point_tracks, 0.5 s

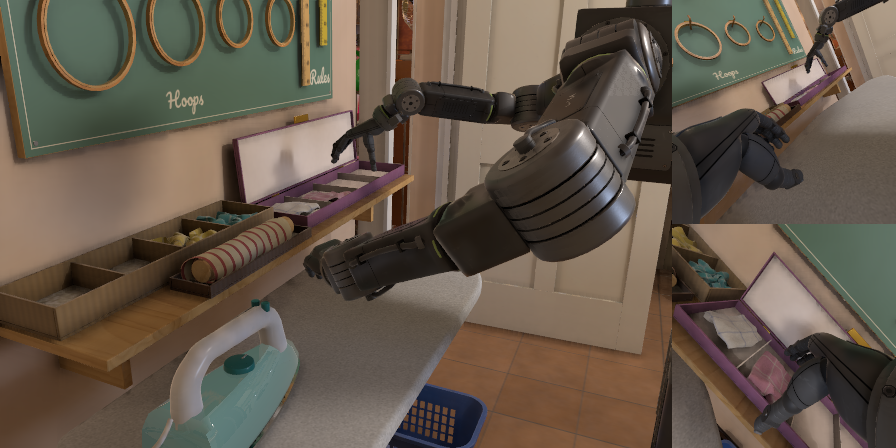R 43 -146 1396, -15 93 34, -95 -23 21, 81, tips 13 -10 103, 17 89 104, 3 89 105, -10 89 102, -24 86 87. L 6 92 919, 5 63 78, 42 69 -59, 40, tips 12 -13 105, 18 -65 106, 3 -66 106, -11 -66 102, -23 -68 92. Base. Camera 1366, 0 -95 -30
0: (361.1, 112.7, 1.355)
1: (373.3, 166.7, 1.385)
2: (333.2, 158.1, 1.407)
3: (0.013, -0.010, 0.103)
4: (0.017, 0.089, 0.104)
5: (0.003, 0.089, 0.105)
6: (-0.010, 0.089, 0.102)
7: (-0.024, 0.086, 0.087)
10: (335.3, 234.3, 0.826)
11: (346.8, 295.4, 0.902)
12: (330.9, 267.1, 0.937)
13: (0.012, -0.013, 0.105)
14: (0.018, -0.065, 0.106)
15: (0.003, -0.066, 0.106)
16: (-0.011, -0.066, 0.102)
17: (-0.023, -0.068, 0.092)
base: (0.000, 0.000, 0.000)

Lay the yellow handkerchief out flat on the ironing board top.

0: (367.4, 111.5, 1.361)
1: (378.4, 166.1, 1.366)
2: (337.9, 158.2, 1.392)
3: (0.012, -0.008, 0.104)
4: (0.017, 0.086, 0.105)
5: (0.003, 0.087, 0.105)
6: (-0.010, 0.084, 0.102)
7: (-0.024, 0.085, 0.087)
10: (306.2, 197.3, 0.855)
11: (320.8, 264.1, 0.920)
12: (304.5, 242.0, 0.957)
13: (0.012, -0.014, 0.105)
14: (0.018, -0.063, 0.106)
15: (0.003, -0.065, 0.106)
16: (-0.011, -0.065, 0.102)
17: (-0.023, -0.067, 0.092)
